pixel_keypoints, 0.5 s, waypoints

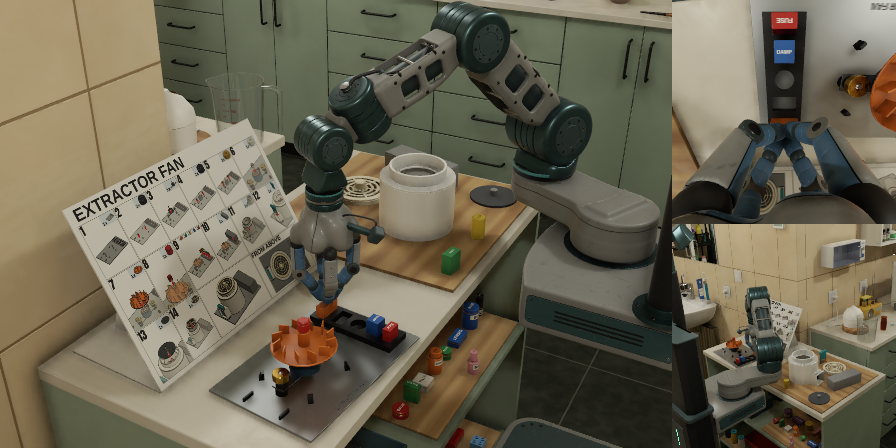R -15 108 1354, 1 88 48, -99 9 -14, 0, tips 0 -8 158, 11 0 158, 0 9 157, -11 0 158. Base. Camera 797, -1 -88 -47

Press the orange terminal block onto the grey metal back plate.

R488504501t500518489i474500483m500476484r527500483 B500500500
